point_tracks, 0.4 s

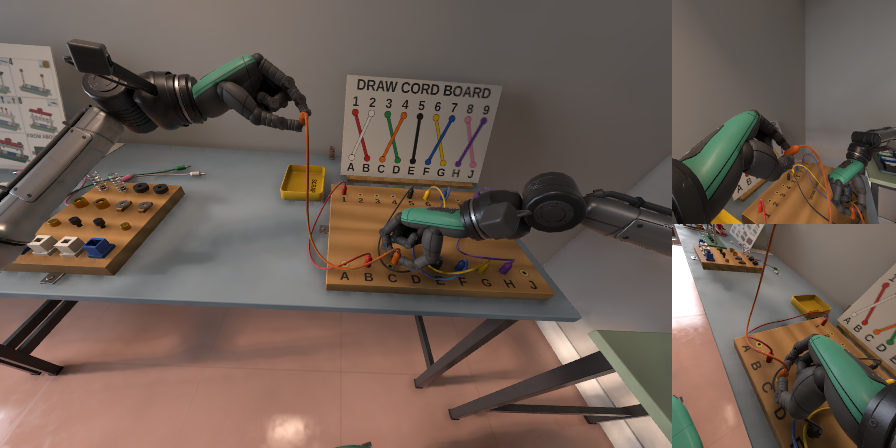R 105 65 401, -35 78 52, -61 -61 51, 2, tips 17 34 106, 19 56 109, 7 45 63, -10 44 55, -22 42 50. L -55 -156 326, 85 47 25, -49 87 1, 1, tips 15 -35 124, 16 -58 125, 7 -45 63, -10 -42 56, -22 -42 51. Base. Camera 1165, 6 -73 -69
0: (431.7, 203.6, 0.339)
1: (398.1, 263.3, 0.396)
2: (389.1, 254.9, 0.407)
3: (0.017, 0.034, 0.106)
4: (0.019, 0.056, 0.109)
5: (0.007, 0.045, 0.063)
6: (-0.010, 0.044, 0.055)
7: (-0.022, 0.042, 0.050)
10: (216.8, 62.0, 0.296)
11: (293.9, 122.0, 0.326)
12: (300.9, 109.4, 0.326)
13: (0.015, -0.035, 0.124)
14: (0.016, -0.058, 0.125)
15: (0.007, -0.045, 0.063)
16: (-0.010, -0.042, 0.056)
17: (-0.022, -0.042, 0.051)
base: (0.000, 0.000, 0.000)

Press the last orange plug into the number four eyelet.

0: (432.6, 197.2, 0.345)
1: (399.0, 256.6, 0.402)
2: (390.8, 249.2, 0.412)
3: (0.019, 0.044, 0.102)
4: (0.021, 0.047, 0.103)
7: (-0.022, 0.041, 0.051)
10: (217.0, 62.3, 0.296)
11: (294.2, 121.9, 0.326)
12: (300.9, 109.9, 0.326)
13: (0.016, -0.045, 0.120)
14: (0.018, -0.048, 0.121)
16: (-0.011, -0.042, 0.056)
17: (-0.021, -0.041, 0.051)
